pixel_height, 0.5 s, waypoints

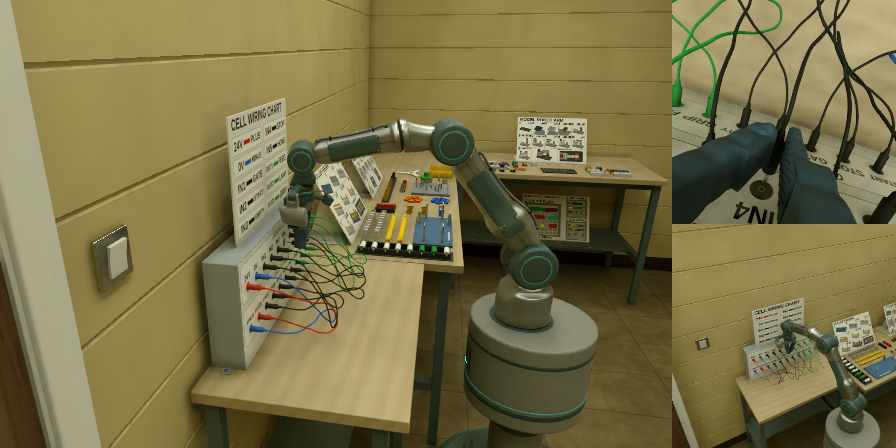R -99 518 1287, -5 100 8, -19 7 -98, 9. Base. Camera 716, 0 34 94, 100 0 0

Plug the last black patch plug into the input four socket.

R295242198500499500496
